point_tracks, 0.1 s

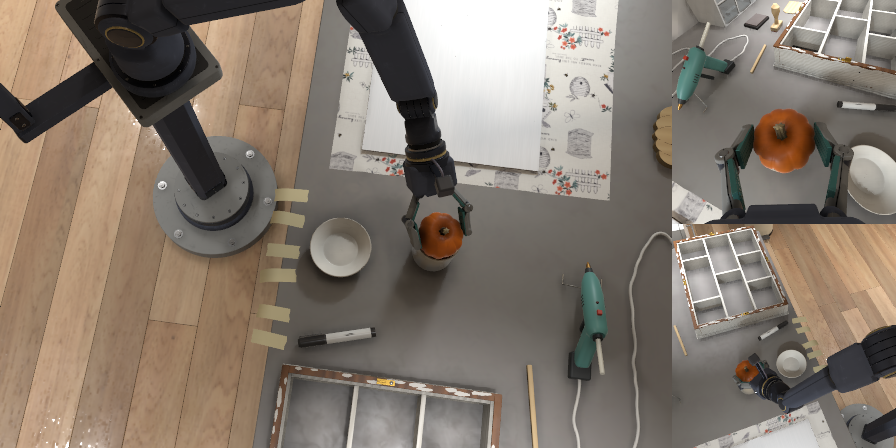R 171 18 1165, 22 89 39, -96 26 -7, 73. Camera 1255, 0 -27 -96
0: (427.7, 166.1, 1.118)
1: (466.8, 226.7, 1.168)
2: (412.8, 241.8, 1.162)

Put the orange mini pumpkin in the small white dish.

0: (428.0, 164.1, 1.108)
1: (464.5, 226.2, 1.158)
2: (415.7, 239.8, 1.152)
